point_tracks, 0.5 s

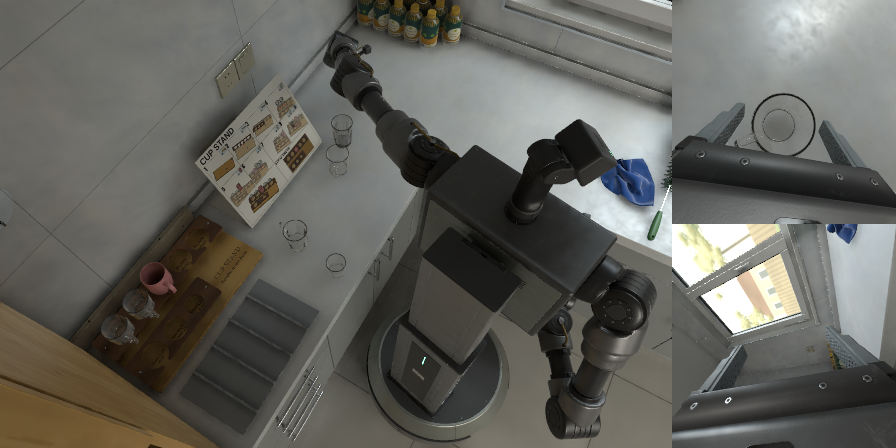R 664 0 1423, 34 -90 26, -2 27 96, 110. L 122 -502 1863, 59 30 75, 18 85 -49, 104. Base. Camera 1468, -5 -49 -87
0: (564.6, 263.0, 1.391)
1: (585.7, 216.4, 1.360)
2: (563.7, 229.1, 1.485)
10: (349.9, 67.6, 1.773)
11: (372.4, 97.6, 1.833)
12: (365.0, 72.9, 1.893)
base: (0.000, 0.000, 0.000)

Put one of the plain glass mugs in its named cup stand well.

0: (564.6, 263.0, 1.392)
1: (585.7, 216.5, 1.360)
2: (563.7, 229.1, 1.485)
10: (350.4, 68.1, 1.776)
11: (371.6, 93.9, 1.846)
12: (366.6, 77.2, 1.887)
